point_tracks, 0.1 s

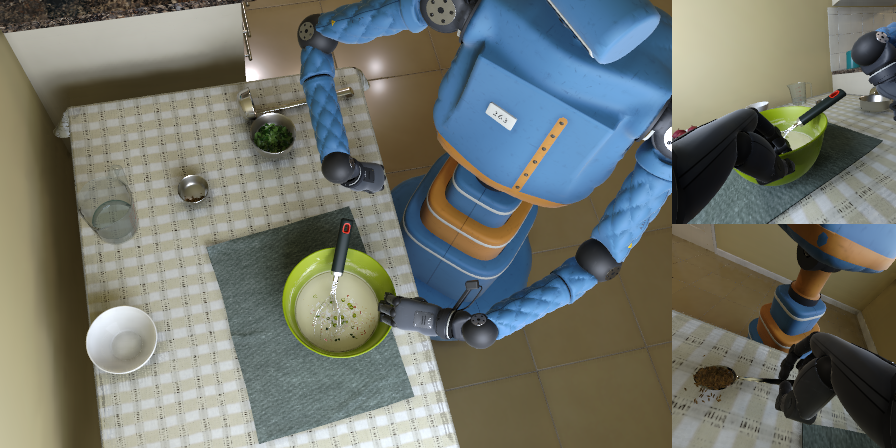R 59 -110 1806, -24 15 96, 97 2 24, 0, tips 16 36 108, 24 52 109, 6 44 65, -13 42 58. L 123 167 1629, -40 -14 91, 91 7 41, 0, tips 17 -36 124, 24 -53 124, 6 -53 124, -13 -54 122. Camera 1658, 8 -38 -92
0: (373.3, 167.7, 1.691)
1: (355.1, 178.2, 1.804)
2: (363.0, 178.4, 1.808)
3: (0.016, 0.036, 0.108)
4: (0.024, 0.052, 0.109)
5: (0.006, 0.044, 0.065)
6: (-0.013, 0.042, 0.058)
10: (417.8, 312.0, 1.520)
11: (394.5, 298.7, 1.633)
12: (386.6, 298.5, 1.625)
13: (0.017, -0.036, 0.124)
14: (0.024, -0.053, 0.124)
15: (0.006, -0.053, 0.124)
16: (-0.013, -0.054, 0.122)

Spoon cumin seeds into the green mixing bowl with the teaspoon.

0: (373.5, 166.7, 1.685)
1: (355.3, 177.2, 1.798)
2: (363.3, 177.5, 1.802)
3: (0.018, 0.040, 0.106)
4: (0.024, 0.049, 0.107)
10: (417.8, 312.0, 1.520)
11: (394.4, 298.8, 1.633)
12: (386.5, 298.5, 1.625)
13: (0.018, -0.042, 0.121)
14: (0.024, -0.052, 0.123)
16: (-0.013, -0.051, 0.120)
